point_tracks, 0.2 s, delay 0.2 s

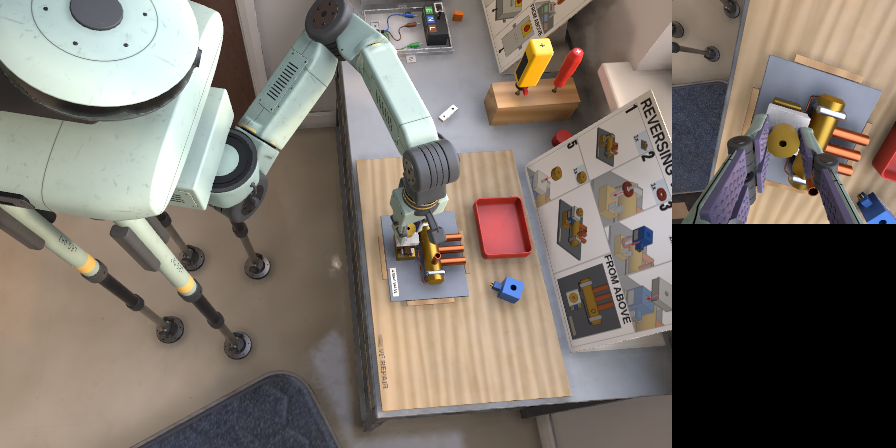R 142 8 1029, -1 39 92, 93 -33 15, 27. Base. Camera 1053, 0 -40 -92
0: (417.3, 200.3, 0.919)
1: (396.9, 230.9, 1.026)
2: (418.9, 222.9, 1.033)
base: (0.000, 0.000, 0.000)

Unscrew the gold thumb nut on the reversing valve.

0: (417.5, 199.7, 0.917)
1: (403.4, 228.1, 1.026)
2: (412.9, 224.6, 1.029)
